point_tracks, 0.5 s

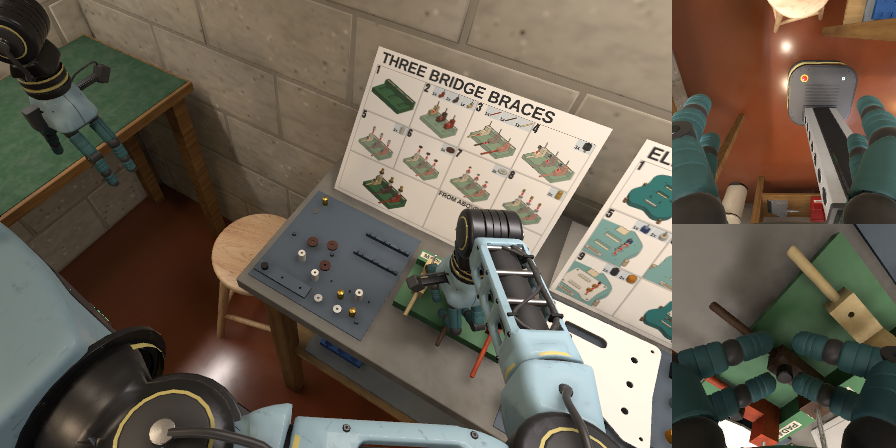R 192 144 724, -3 59 81, -20 -79 58, 12, tips 19 -15 109, 19 13 108, -19 14 108, -19 -14 109. L -404 -112 695, -2 59 81, 86 43 -29, 112, tips 19 66 131, 19 -66 131, -19 -66 131, -19 66 131. Base. Camera 1553, 2 -59 -81
0: (465.4, 271.7, 0.627)
1: (449.5, 314.8, 0.715)
2: (443.0, 298.0, 0.733)
3: (0.019, -0.015, 0.109)
4: (0.019, 0.013, 0.108)
5: (-0.019, 0.014, 0.108)
6: (-0.019, -0.014, 0.109)
10: (54.2, 94.6, 0.598)
11: (119.7, 170.8, 0.676)
12: (64.9, 140.3, 0.714)
13: (0.019, 0.066, 0.131)
14: (0.019, -0.066, 0.131)
15: (-0.019, -0.066, 0.131)
16: (-0.019, 0.066, 0.131)
base: (0.000, 0.000, 0.000)

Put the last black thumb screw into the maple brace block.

0: (465.3, 265.9, 0.615)
1: (449.6, 311.7, 0.701)
2: (441.9, 292.4, 0.722)
3: (0.019, -0.016, 0.110)
4: (0.019, 0.016, 0.109)
5: (-0.019, 0.016, 0.109)
6: (-0.019, -0.016, 0.110)
10: (53.9, 94.7, 0.598)
11: (119.5, 170.9, 0.676)
12: (64.8, 140.4, 0.714)
